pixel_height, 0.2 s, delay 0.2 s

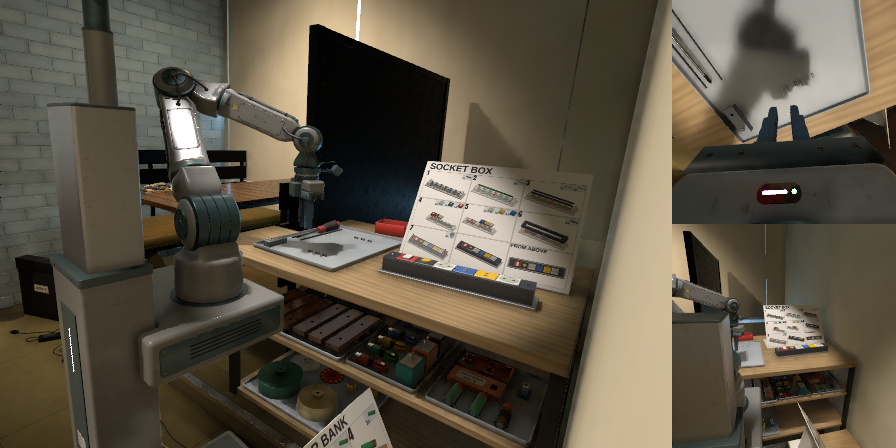R -70 236 1025, 1 100 0, 52 0 -86, 18. Base. Camera 323, 1 22 97, 100 -5 0

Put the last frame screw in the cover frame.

R279218086500470500500
